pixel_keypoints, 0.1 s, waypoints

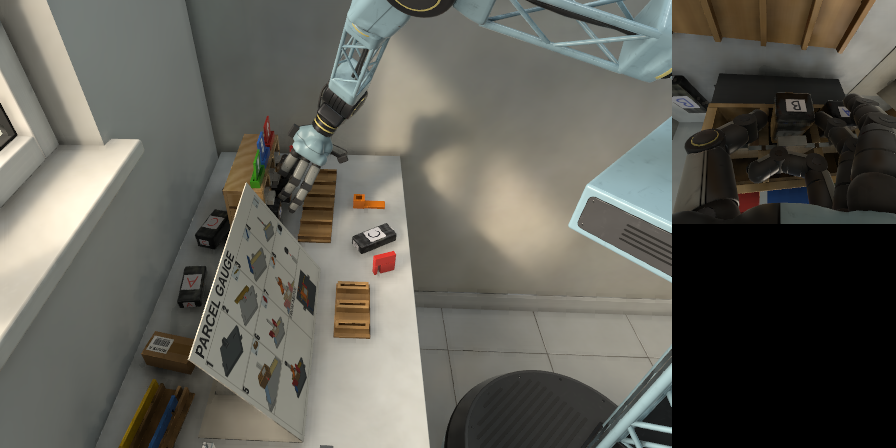R -132 -111 1203, -56 69 47, 5 59 -81, 64, tips 0 -34 173, 30 87 178, 0 52 182, -30 -25 119. Base. Camera 840, 0 -74 -67

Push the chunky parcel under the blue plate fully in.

R479384500456423503455449497t500500500i500499500m500501498r500500500 B500500500
